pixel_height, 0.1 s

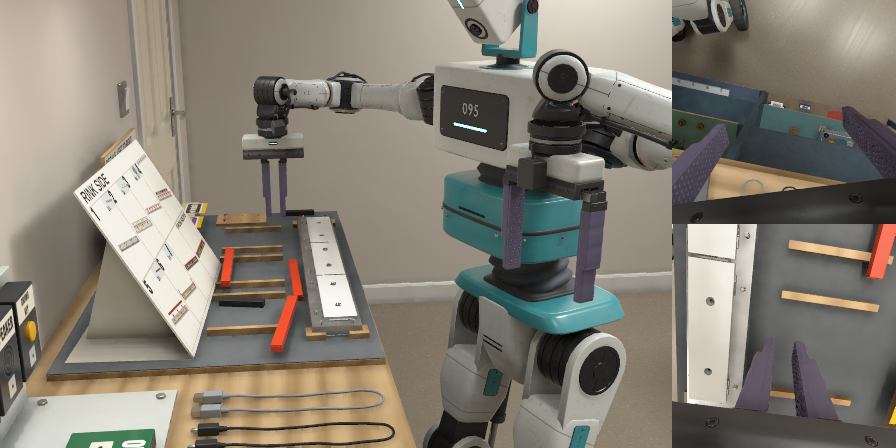R -137 442 1620, 1 100 -1, -100 1 -9, 19. L 272 351 946, 0 100 0, 44 0 -90, 128. Base. Camera 531, 0 28 96, 100 1 0

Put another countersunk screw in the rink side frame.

R260204090501500501500 L545274180500500500500 B500500500
